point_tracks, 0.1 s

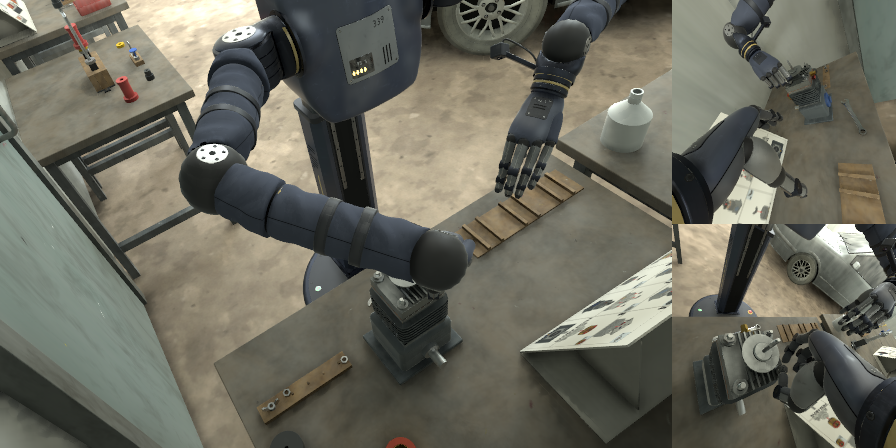R 162 93 814, 16 66 73, 23 -75 62, 7, tips 17 32 106, 21 63 109, 7 45 70, -10 41 63, -21 40 57. L 316 -96 894, 2 75 66, 52 -57 64, 96, tips 15 14 122, 21 -109 123, 4 -109 124, -13 -109 121, -28 -107 100. Base. Camera 894, -16 -66 -74
0: (433.8, 232.8, 0.726)
1: (434.2, 287.5, 0.806)
2: (436.0, 273.9, 0.823)
3: (0.017, 0.032, 0.106)
4: (0.021, 0.063, 0.109)
5: (0.007, 0.045, 0.070)
6: (-0.010, 0.041, 0.063)
7: (-0.021, 0.040, 0.057)
10: (528.1, 107.9, 0.816)
11: (521.5, 153.2, 0.931)
12: (502.4, 185.9, 0.857)
13: (0.015, 0.014, 0.122)
14: (0.021, -0.109, 0.123)
15: (0.004, -0.109, 0.124)
16: (-0.013, -0.109, 0.121)
17: (-0.028, -0.107, 0.100)
base: (0.000, 0.000, 0.000)

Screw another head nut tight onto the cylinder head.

0: (434.0, 232.6, 0.726)
1: (434.4, 286.5, 0.807)
2: (436.1, 274.7, 0.821)
3: (0.007, 0.034, 0.106)
4: (0.030, 0.059, 0.109)
10: (528.1, 107.9, 0.816)
11: (521.5, 153.2, 0.931)
12: (502.4, 185.8, 0.857)
13: (0.015, 0.015, 0.122)
14: (0.021, -0.108, 0.123)
16: (-0.013, -0.110, 0.121)
17: (-0.028, -0.107, 0.099)
